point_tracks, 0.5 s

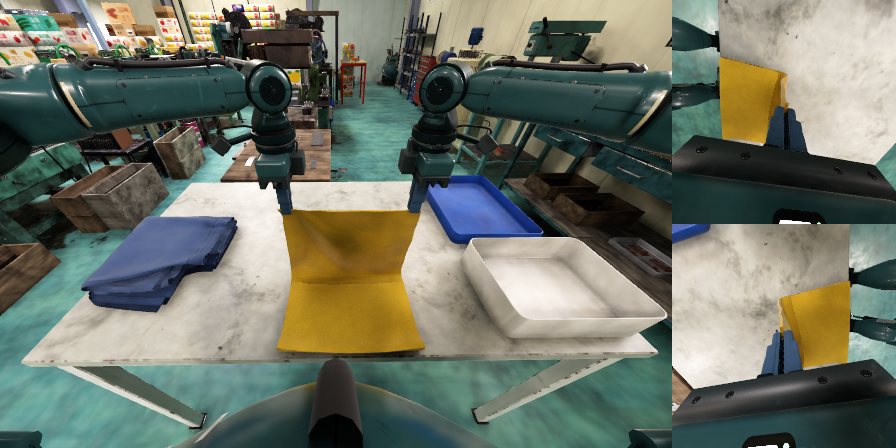R 160 -38 458, 0 77 64, 0 64 -77, 3. L -100 -35 452, 0 77 64, 0 -64 77, 4. Base. Head 0 40. Camera 504, 0 -77 -64
0: (429.0, 146.5, 0.381)
1: (411.8, 201.2, 0.467)
2: (414.9, 207.7, 0.449)
10: (275.3, 147.3, 0.375)
11: (286.4, 202.4, 0.462)
12: (284.5, 209.2, 0.443)
base: (0.000, 0.000, 0.000)
head: (-0.001, 0.697)

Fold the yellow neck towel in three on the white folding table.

0: (430.9, 166.6, 0.371)
1: (412.3, 217.1, 0.460)
2: (415.7, 225.4, 0.441)
10: (271.9, 167.2, 0.367)
11: (284.2, 218.1, 0.456)
12: (282.0, 226.7, 0.437)
head: (0.001, 0.697)
